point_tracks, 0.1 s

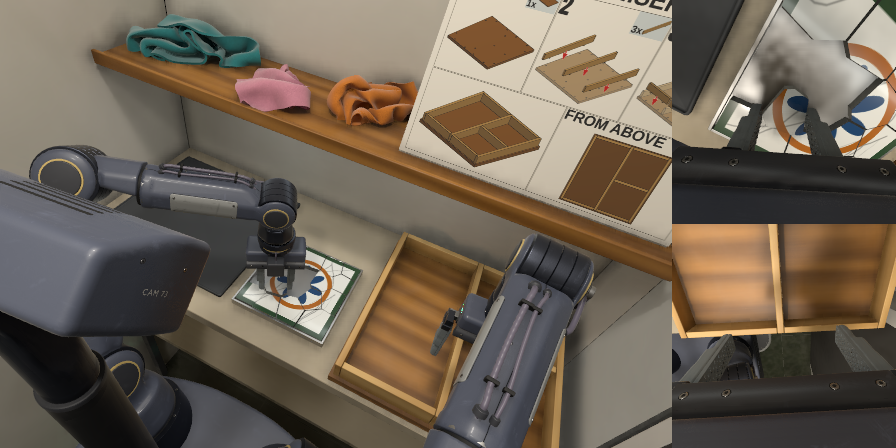R 210 210 600, -12 71 70, 91 36 -21, 110. L -126 123 836, -12 70 70, 99 3 13, 46. Base. Camera 717, 12 -70 -70
0: (507.6, 319.9, 0.516)
1: (432.7, 344.0, 0.614)
2: (517.4, 381.9, 0.586)
10: (275.5, 243.3, 0.752)
11: (290.7, 281.7, 0.841)
12: (258.8, 281.4, 0.832)
base: (0.000, 0.000, 0.000)

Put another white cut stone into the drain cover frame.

0: (507.6, 320.1, 0.516)
1: (432.9, 344.1, 0.614)
2: (517.6, 382.0, 0.586)
10: (275.4, 243.6, 0.751)
11: (294.5, 281.9, 0.841)
12: (255.3, 281.6, 0.830)
